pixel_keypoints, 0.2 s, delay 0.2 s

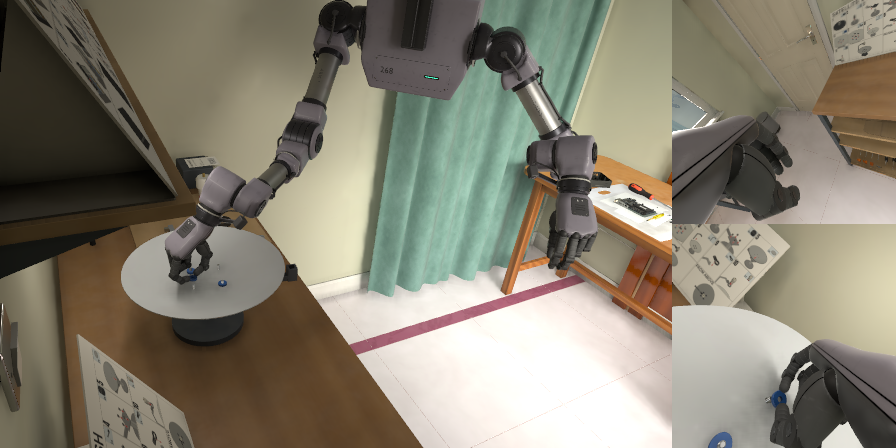R -326 122 1131, -8 84 53, -74 31 -60, 5, tips 15 31 109, 22 58 110, 5 43 67, -12 41 60, -27 39 54. L 454 71 1055, -9 86 50, 12 -49 86, 23, tips 15 -28 124, 22 -66 125, 5 -66 125, -11 -40 66, -27 -38 60. Base. Camera 857, 9 -86 -50

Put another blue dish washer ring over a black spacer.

R349522493359582497352588501t501504499i500498499m500500500r500500500l500500500 Lt500500500i500500500m500500500r500500500l500500500 B500500500
